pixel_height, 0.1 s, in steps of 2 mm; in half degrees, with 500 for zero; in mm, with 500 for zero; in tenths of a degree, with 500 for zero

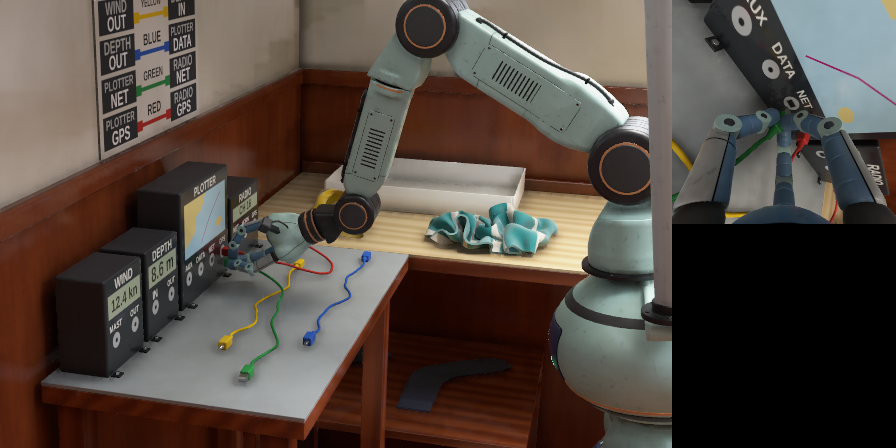R -172 608 1809, -87 44 22, 0 -45 90, 6, tips 0 -14 145, 3 2 141, -13 8 145. Base. Camera 1487, 1 29 96, 100 -2 0

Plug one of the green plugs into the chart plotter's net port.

R233257440500500500494t500514493i493495495m516487489 B500500500
